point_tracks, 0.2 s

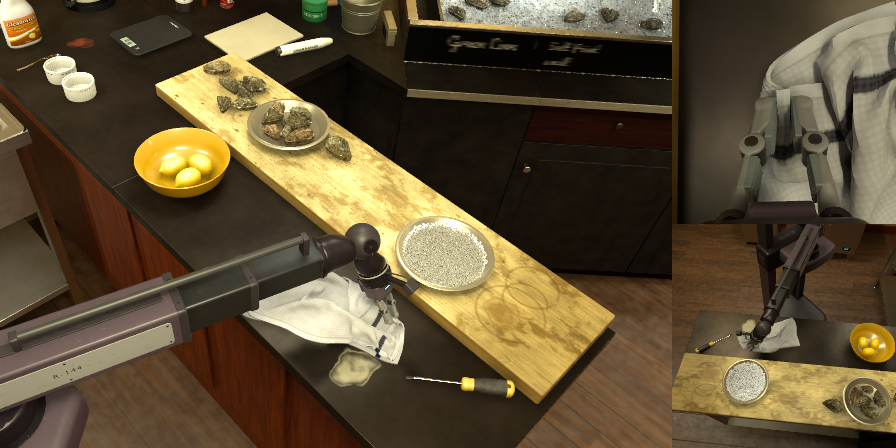R 117 196 1353, 33 83 45, -60 55 -58, 9. Camera 1093, 6 -69 -72
0: (372.7, 270.3, 1.298)
1: (393.5, 310.8, 1.361)
2: (386.1, 319.4, 1.344)

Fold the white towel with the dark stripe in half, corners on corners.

0: (370.2, 267.5, 1.300)
1: (393.4, 308.7, 1.357)
2: (386.1, 317.1, 1.341)
